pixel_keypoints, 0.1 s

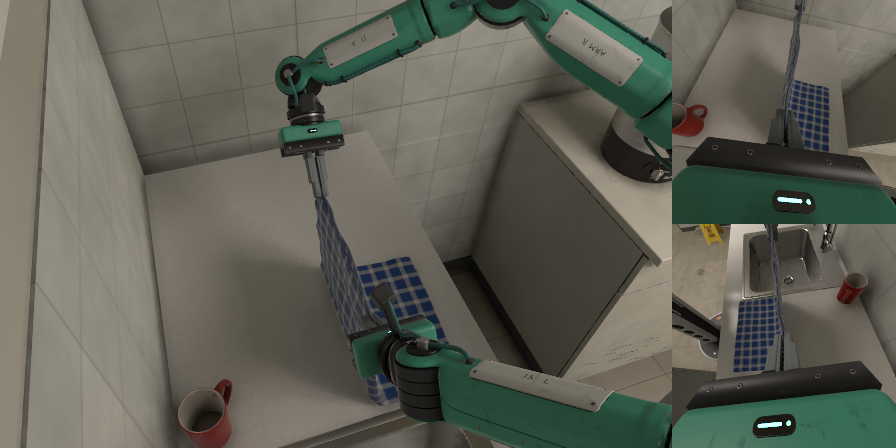R -29 -61 984, 18 98 1, -95 18 -26, 3. L 53 150 816, -25 -14 96, 95 -22 22, 3. Camera 973, 1 -66 -75

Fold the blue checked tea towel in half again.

R472353500488447499480449501 L562689500542642500526650499
